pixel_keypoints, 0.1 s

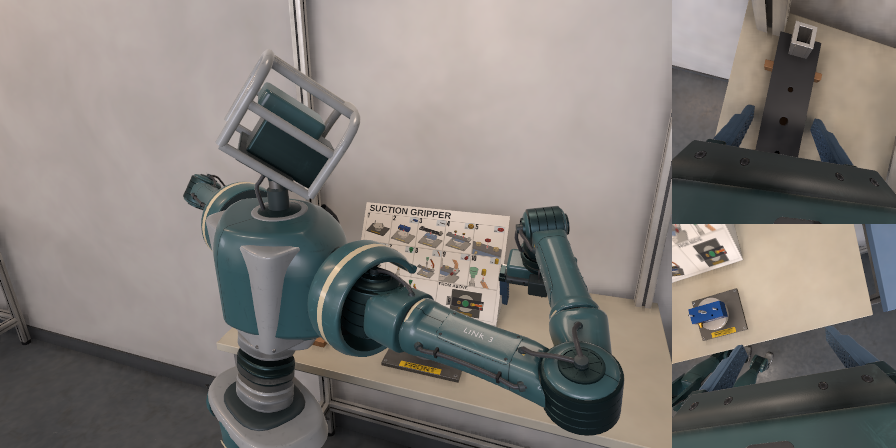R 385 150 972, 23 70 68, 90 12 -42, 110. L -80 152 1703, 22 66 72, 92 9 -37, 79. Base. Camera 1644, -6 -92 -39

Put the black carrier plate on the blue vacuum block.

R703554500 L465534500 B500500500
